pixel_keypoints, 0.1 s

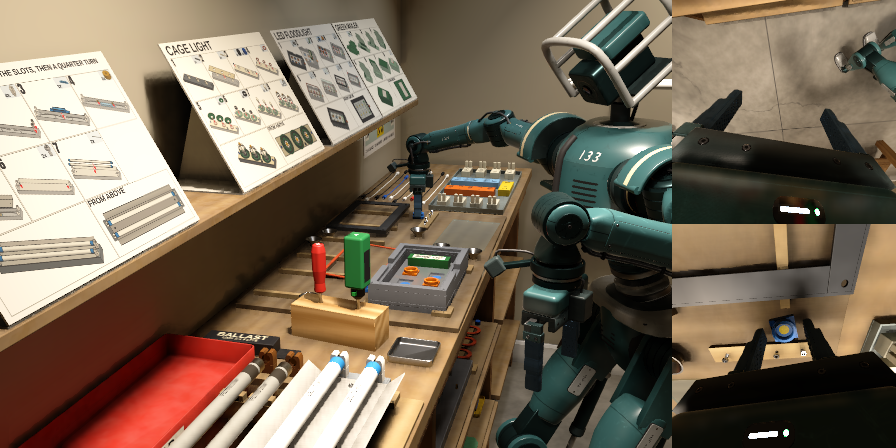R 254 -42 2341, 2 96 30, 17 -29 94, 52. L 298 193 1044, 3 96 29, 62 -24 74, 110. Base. Camera 675, -2 -96 -29

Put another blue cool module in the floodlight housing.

R581425501580483508581479493 L718586500 B500500500
